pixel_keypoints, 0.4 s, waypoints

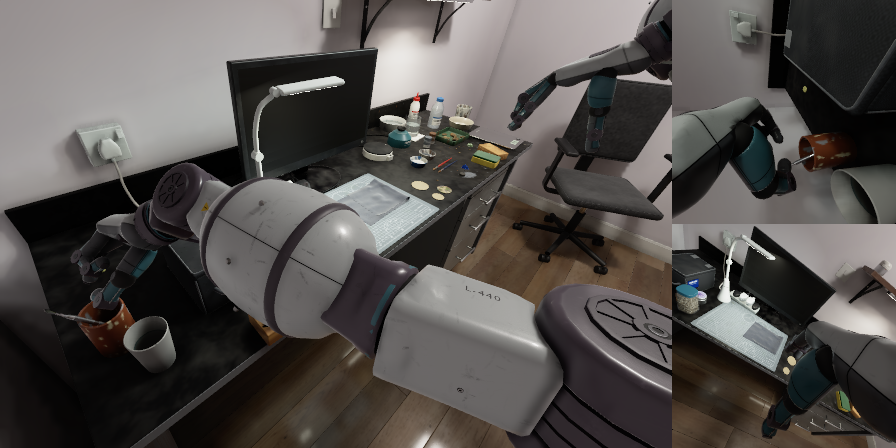R 436 -185 608, -6 79 61, -71 -47 53, 119, tips 21 -14 152, 30 130 154, 6 130 155. L -385 104 470, -58 81 -6, 71 47 -53, 17, tips 24 -32 133, 26 -85 136, 9 -54 93. Camera 530, 6 -79 -61

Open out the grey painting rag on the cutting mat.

R748264500 L346424464310535466297516468t500500500i500500500m500500500
